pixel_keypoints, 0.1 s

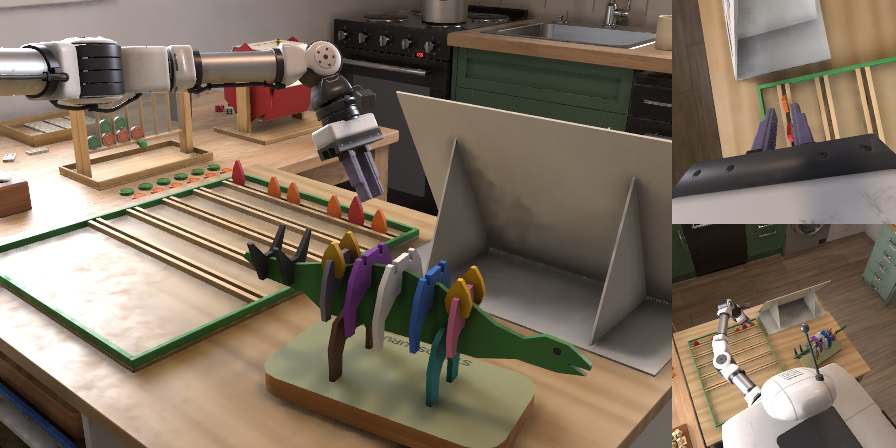R 56 -53 1233, 38 93 0, -66 27 -70, 21. Base. Camera 487, 0 -93 -37

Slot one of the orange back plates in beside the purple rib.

R510365500546463500530472500 B500500500
